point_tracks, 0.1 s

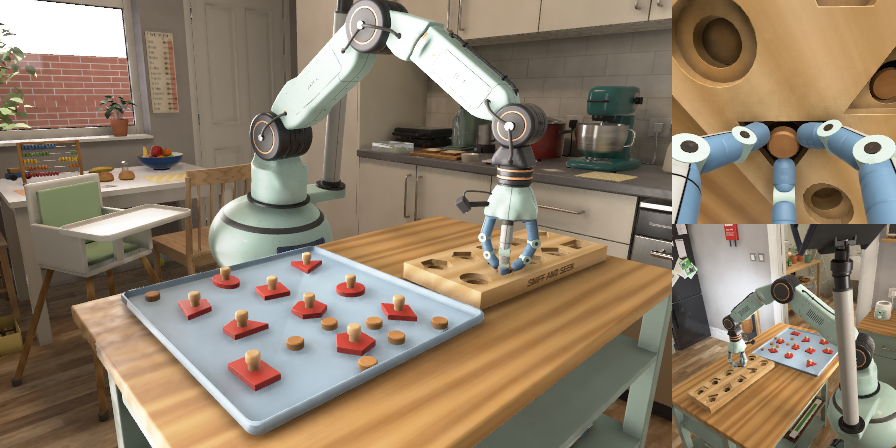R 312 74 875, 0 97 26, 42 -24 88, 24, tips 0 -21 146, 17 10 146, -17 10 146. Base. Camera 1224, 0 -97 -26
0: (511.1, 199.5, 0.844)
1: (503.4, 267.2, 0.856)
2: (506.0, 259.7, 0.895)
3: (0.000, -0.021, 0.146)
4: (0.017, 0.010, 0.146)
5: (-0.017, 0.010, 0.146)
base: (0.000, 0.000, 0.000)

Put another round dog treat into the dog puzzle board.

0: (511.1, 199.4, 0.844)
1: (503.3, 267.6, 0.853)
2: (506.2, 259.3, 0.897)
3: (0.000, -0.022, 0.146)
4: (0.019, 0.011, 0.146)
5: (-0.020, 0.011, 0.146)
